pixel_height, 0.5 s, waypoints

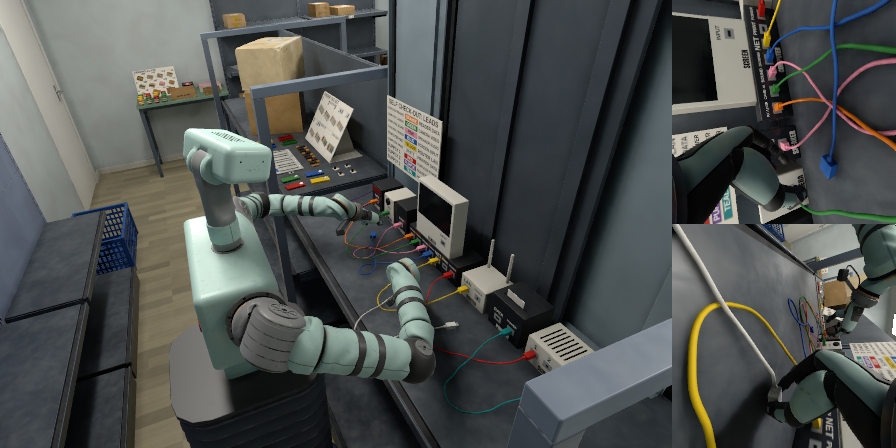R 174 865 975, 50 85 20, -37 0 93, 4, tips 13 26 104, 15 49 105, 5 37 54. L 81 812 1278, 12 71 70, -99 0 17, 21, tips 13 -16 104, 13 -62 105, 6 -37 62. Base. Camera 882, -4 53 85, 100 7 0

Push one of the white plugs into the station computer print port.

R414273062503500493496t502515495i501484494m500501499 L372223070500500500499t500500500m500500500
